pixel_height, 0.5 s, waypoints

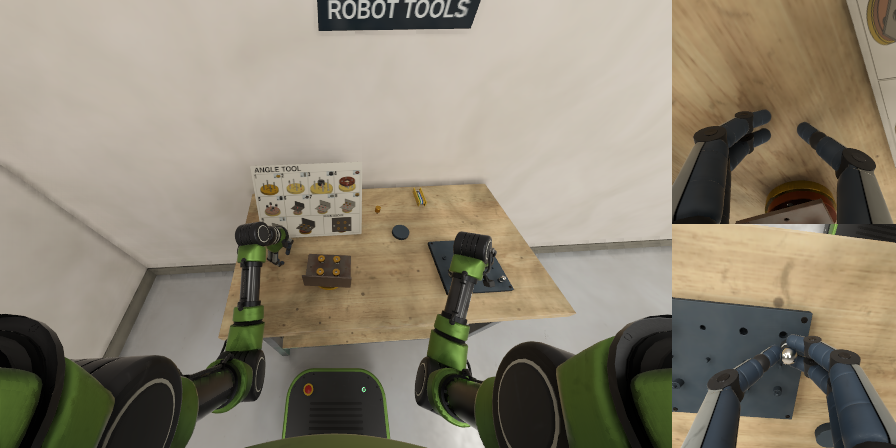R 427 723 336, 0 100 0, -97 0 -25, 4, tips 0 -10 145, 12 11 147, -12 11 147. L -202 753 436, 0 100 0, 54 0 84, 28, tips 0 23 146, 12 -22 147, -12 -22 146. Base. Head 0 52. Camera 786, 0 79 62, 100 0 0

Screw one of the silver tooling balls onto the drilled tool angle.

R447266110500483500496t500502499i500498499m500498499 L282255033500500500499t500500500i500500500m500500500 E500500
